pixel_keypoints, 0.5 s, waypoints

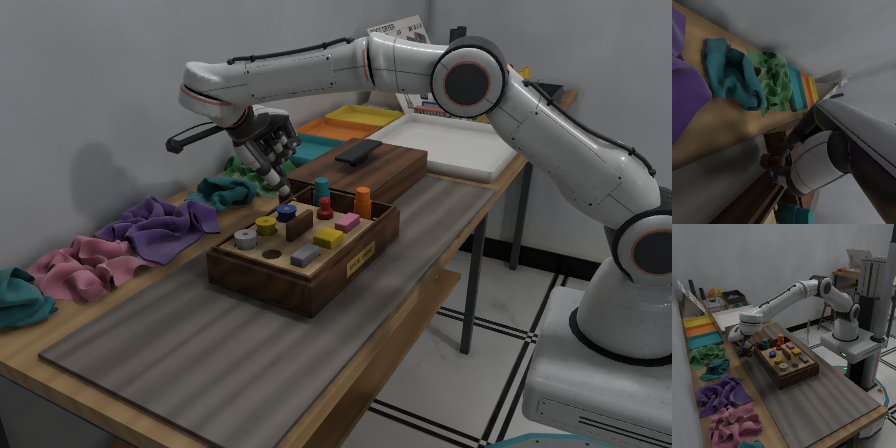R -105 -79 1195, 49 75 44, -5 -48 87, 4, tips 21 47 176, 23 83 178, 9 62 92, -14 59 82, -31 58 74. Camera 536, 1 -90 -44

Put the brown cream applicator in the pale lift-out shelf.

R406309451441391455441385451t501506498i501495498m500500500r500500500l501499501
